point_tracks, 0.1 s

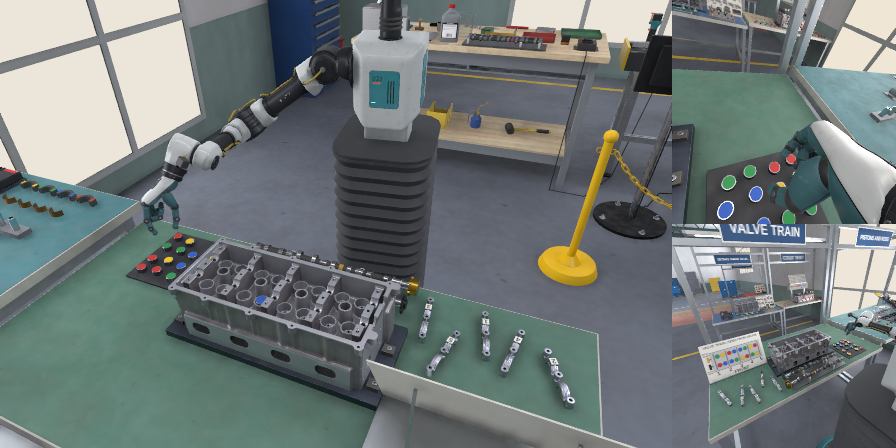R -472 9 1262, 18 94 28, -89 28 -36, 24, tips 15 20 124, 16 74 126, 6 43 74, -10 40 66, -21 39 60. Base. Camera 853, -3 -82 -57
0: (150.9, 184.3, 1.228)
1: (171.7, 224.2, 1.270)
2: (155.4, 228.6, 1.254)
3: (0.015, 0.020, 0.124)
4: (0.016, 0.074, 0.126)
5: (0.006, 0.043, 0.074)
6: (-0.010, 0.040, 0.066)
7: (-0.021, 0.039, 0.060)
base: (0.000, 0.000, 0.000)

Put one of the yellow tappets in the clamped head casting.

0: (151.3, 196.4, 1.273)
1: (170.6, 235.2, 1.310)
2: (154.6, 239.2, 1.296)
4: (0.016, 0.075, 0.126)
5: (0.007, 0.043, 0.074)
6: (-0.010, 0.041, 0.065)
